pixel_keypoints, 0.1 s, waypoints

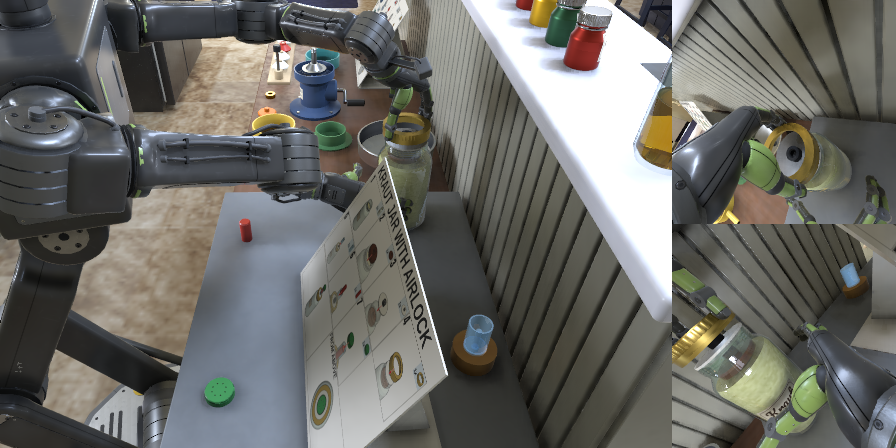R 104 -82 1086, 79 -17 58, 57 53 -63, 96, tips 15 -37 106, 21 130 107, 4 130 108, -13 131 105, -30 123 86. L 139 -193 1026, 0 76 65, -72 45 -53, 88, tips 14 5 124, 24 -98 126, 7 -98 125, -10 -43 56, -22 -42 51. Base. Camera 1540, 0 -77 -64

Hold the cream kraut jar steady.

R510449509538419509573458509t500500500i500500500m500499500r500500500l500502498 L576262500555363504585338496t501477502i498513502m500511500r501501500l501501500 B500500500
